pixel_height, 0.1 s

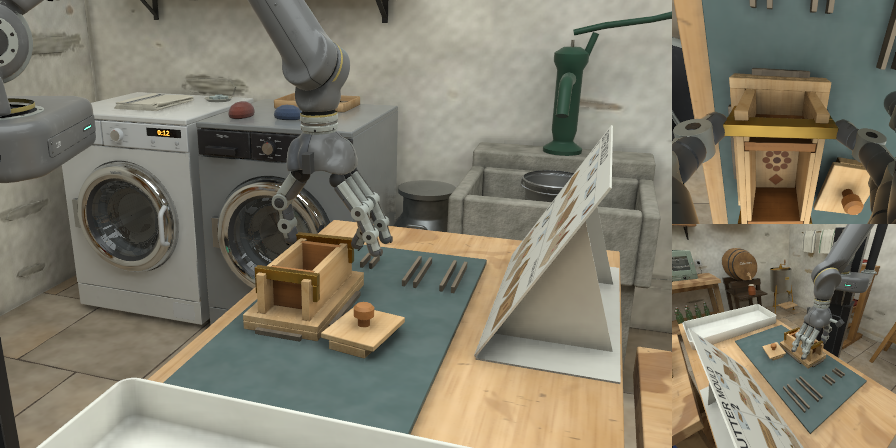R -20 397 1115, 4 100 0, 94 -4 -34, 93, tips 0 -62 176, 30 95 177, 0 55 178, -30 95 176. Base. Camera 502, 0 32 95, 100 1 0

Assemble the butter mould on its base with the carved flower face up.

R324234105500500500485t500512499i500500500m500483498r500500500 B500500500
